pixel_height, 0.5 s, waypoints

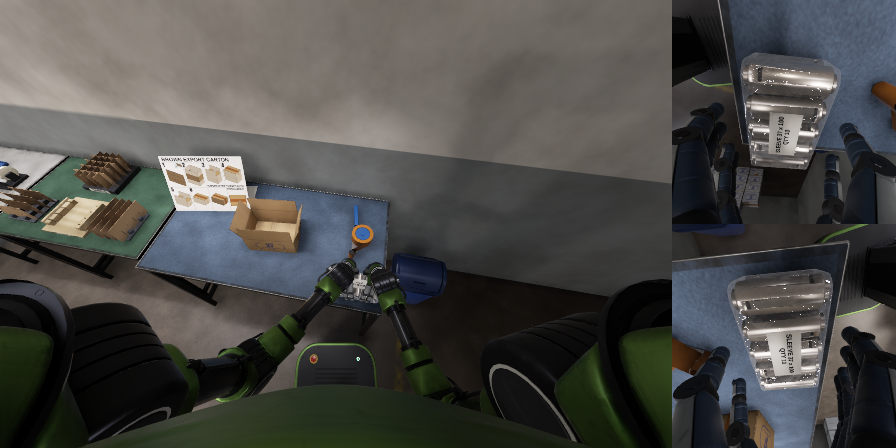R 128 933 304, -19 98 3, -18 0 -98, 124, tips 0 -71 146, 12 70 147, -12 71 147. L 67 934 312, 19 98 -4, 18 0 98, 126, tips 0 72 145, 12 -72 146, -12 -71 147. Base. Head 0 57. Camera 1030, 0 84 54, 100 0 0

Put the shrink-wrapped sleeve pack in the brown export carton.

R364285054500500500489t500505501i500497501m500496501 L350283054500500500498t500499500i500502500m500501500 B500500500 E501500
